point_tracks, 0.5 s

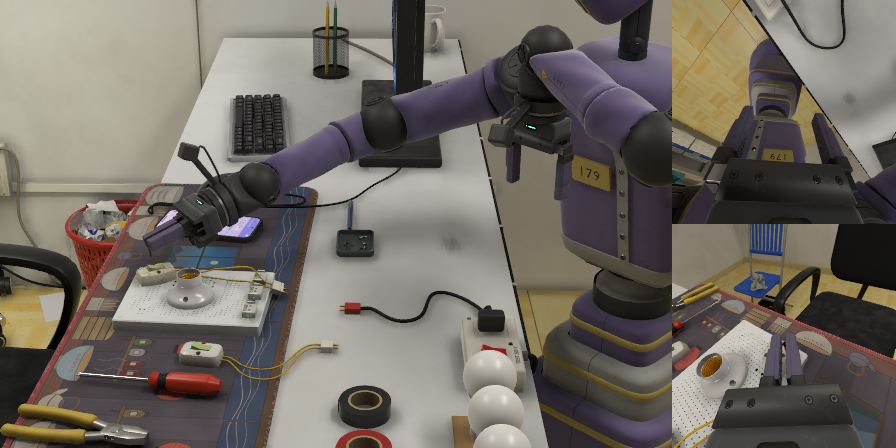R -259 23 1597, -81 46 -37, -55 -36 76, 5. L 264 -56 1474, 2 89 45, -68 -31 66, 68. Camera 784, -1 -90 -43
0: (224.3, 201.4, 1.641)
1: (156.8, 242.5, 1.588)
2: (149.5, 236.1, 1.607)
10: (541.4, 94.0, 1.420)
11: (509.7, 170.9, 1.503)
12: (563.2, 190.1, 1.445)

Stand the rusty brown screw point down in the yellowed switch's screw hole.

0: (225.2, 202.8, 1.641)
1: (157.0, 243.5, 1.590)
2: (151.1, 238.3, 1.605)
10: (541.3, 94.1, 1.420)
11: (509.6, 170.9, 1.503)
12: (563.1, 190.2, 1.445)
